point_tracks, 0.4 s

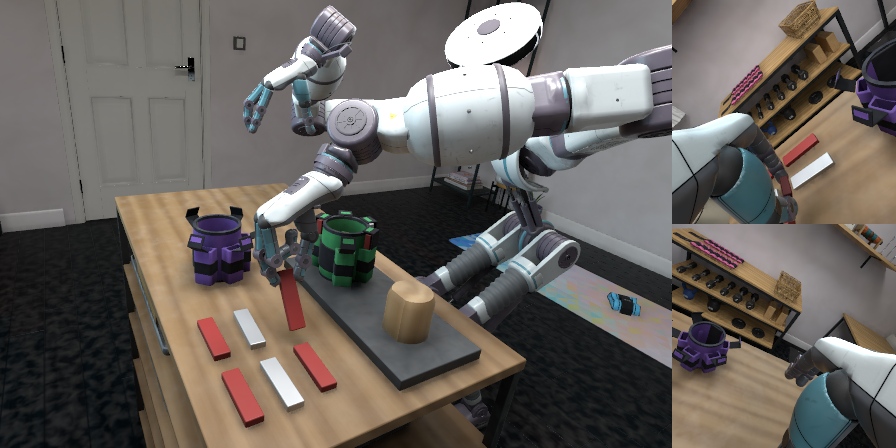R -130 -235 1050, -10 92 39, -94 4 -34, 119, tips 21 -13 152, 30 130 154, 6 130 155. L -79 80 709, -1 97 26, 86 -13 50, 8, tips 22 -39 153, 23 -79 154, 9 -56 78. Camera 463, 10 -92 -39
0: (283.6, 73.1, 1.004)
1: (308.7, 126.3, 1.074)
2: (252.0, 124.5, 1.027)
3: (0.021, -0.013, 0.152)
4: (0.030, 0.130, 0.154)
5: (0.006, 0.130, 0.155)
10: (284.6, 199.7, 0.678)
11: (294.1, 270.5, 0.716)
12: (278.3, 273.7, 0.702)
13: (0.022, -0.039, 0.153)
14: (0.023, -0.079, 0.154)
15: (0.009, -0.056, 0.078)

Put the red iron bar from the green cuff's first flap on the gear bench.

0: (284.0, 72.8, 1.003)
1: (309.1, 126.0, 1.073)
2: (252.4, 124.2, 1.026)
10: (280.8, 218.3, 0.700)
11: (287.6, 286.8, 0.735)
12: (276.7, 289.1, 0.725)
13: (0.025, -0.061, 0.146)
14: (0.026, -0.058, 0.147)
